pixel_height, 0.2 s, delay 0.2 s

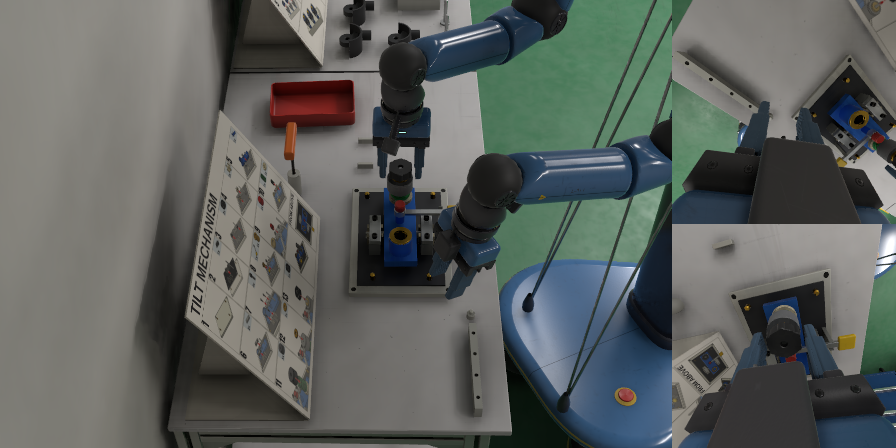R 67 1173 1202, 0 100 0, 100 0 -7, 50. L 127 1159 940, -24 97 1, -47 -13 87, 37. Base. Camera 1286, -3 74 68, 100 4 0

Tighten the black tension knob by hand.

R400160130500499500500 L446278127 B500500500
